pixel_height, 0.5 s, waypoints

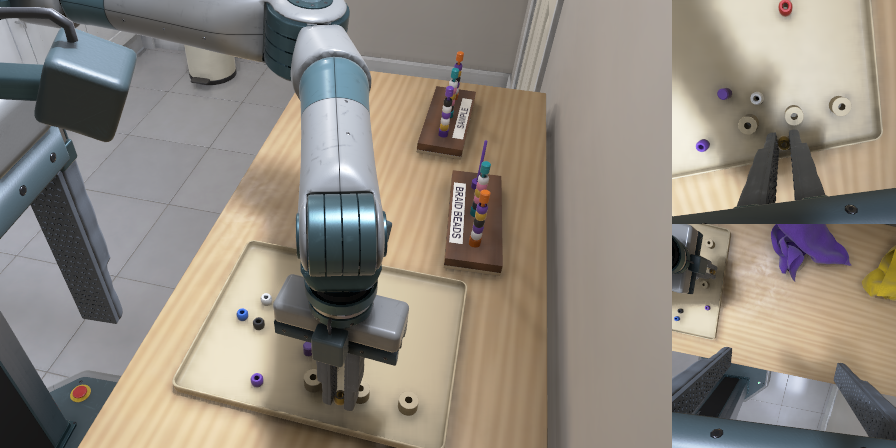R -161 286 170, 0 100 0, -18 0 -98, 128. L 6 615 376, 1 100 0, 95 0 -32, 15. Base. Camera 655, 0 68 74, 100 0 0

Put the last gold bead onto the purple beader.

R036400369500500500500 L414245116500500500485 B500500500
